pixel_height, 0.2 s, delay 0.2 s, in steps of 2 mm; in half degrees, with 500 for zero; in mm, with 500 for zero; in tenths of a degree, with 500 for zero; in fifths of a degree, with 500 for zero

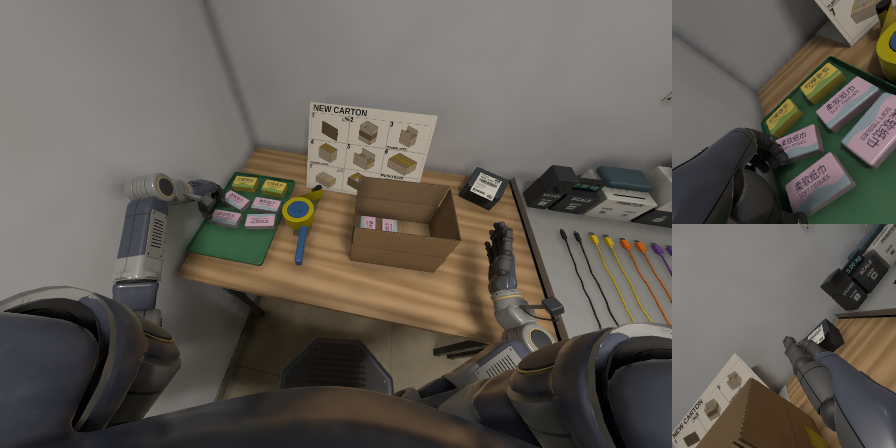R 348 502 285, -64 0 77, 77 0 64, 29, tips 55 104 75, 26 143 96, 5 153 102, -18 145 97, -40 123 85. L -396 580 455, -10 99 2, -19 0 -98, 62, tips 15 -9 125, 21 -85 126, 4 -86 125, -13 -86 121, -27 -88 109. Base. Head 3 56. Camera 1435, 0 83 56, 100 0 0

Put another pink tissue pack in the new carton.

R470240467500500500499t500500500i500500501m500500500r500500500l500500500 L217209419500500500504t500502500i500498500m500498500r500498500l500499500 B500500500
